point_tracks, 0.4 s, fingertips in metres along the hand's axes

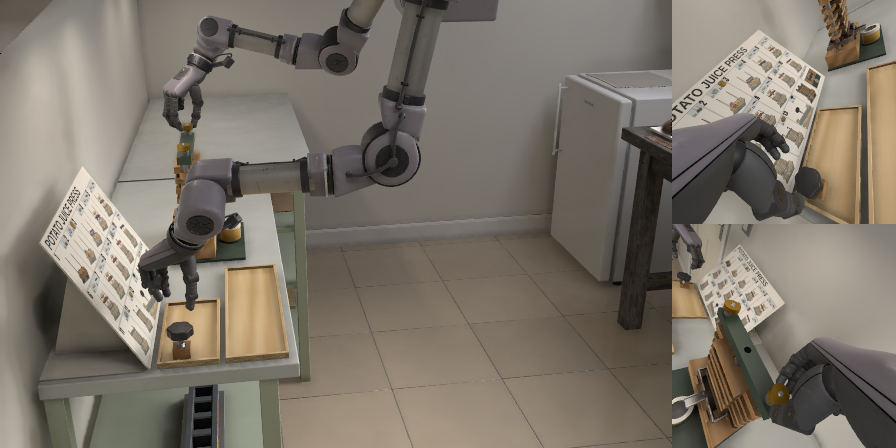R -368 -245 1882, 2 92 38, -77 26 -58, 22, tips 14 27 124, 22 65 125, 5 63 125, -11 40 64, -27 38 58. L -286 131 1372, 2 93 38, 80 21 -56, 54, tips 15 -12 124, 24 -81 125, 5 -81 125, -11 -40 66, -27 -38 59. Base. Camera 757, -2 -93 -37
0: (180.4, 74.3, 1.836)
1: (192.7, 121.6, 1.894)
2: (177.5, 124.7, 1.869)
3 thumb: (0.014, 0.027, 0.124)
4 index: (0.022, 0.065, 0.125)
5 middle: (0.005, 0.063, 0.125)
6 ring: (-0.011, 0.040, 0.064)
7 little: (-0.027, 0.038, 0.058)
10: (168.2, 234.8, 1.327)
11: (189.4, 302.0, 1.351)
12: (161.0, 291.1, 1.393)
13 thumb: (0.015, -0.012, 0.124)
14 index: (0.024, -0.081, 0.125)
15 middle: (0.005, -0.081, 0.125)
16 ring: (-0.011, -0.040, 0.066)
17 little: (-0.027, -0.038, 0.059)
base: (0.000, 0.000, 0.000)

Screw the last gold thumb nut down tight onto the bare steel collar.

0: (180.4, 74.4, 1.836)
1: (189.7, 123.5, 1.878)
2: (179.9, 123.2, 1.883)
3 thumb: (0.018, 0.053, 0.115)
4 index: (0.021, 0.053, 0.121)
5 middle: (0.005, 0.052, 0.120)
6 ring: (-0.011, 0.040, 0.060)
7 little: (-0.027, 0.038, 0.055)
10: (167.8, 235.0, 1.326)
11: (189.0, 302.3, 1.350)
12: (160.6, 291.3, 1.392)
15 middle: (0.005, -0.080, 0.125)
16 ring: (-0.012, -0.041, 0.065)
